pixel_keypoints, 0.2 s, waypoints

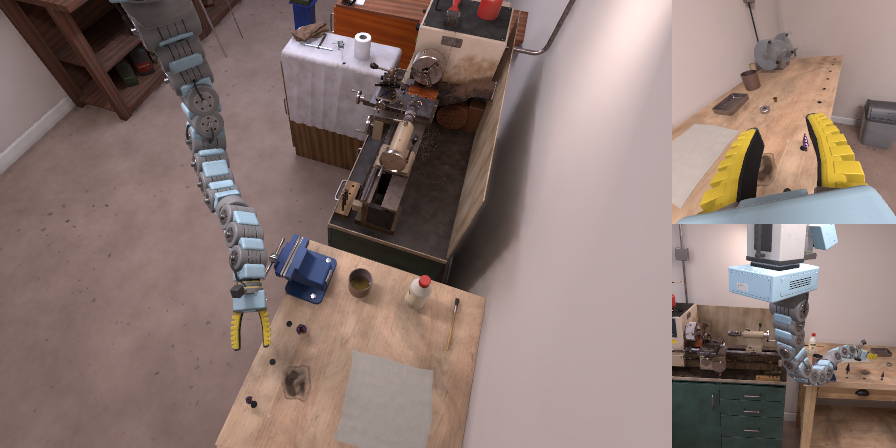R -210 305 894, 10 96 -26, -99 6 -16, 55. Base. Camera 1117, 0 -52 -86

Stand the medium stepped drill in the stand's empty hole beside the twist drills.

R410631504428698526401705526 B500500500
